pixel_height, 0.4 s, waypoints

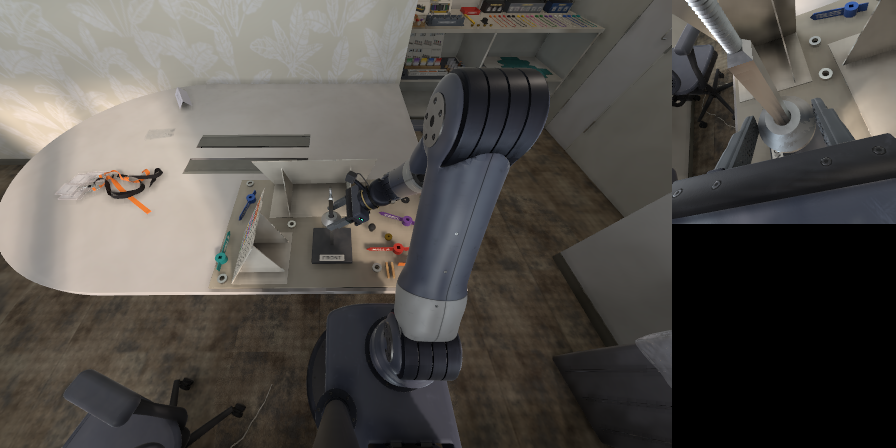R -12 573 410, -77 64 -1, -1 0 100, 62. Base. Head 0 56. Camera 778, 0 83 56, 100 0 0

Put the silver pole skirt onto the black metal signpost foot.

R331218196500500500490 B500500500
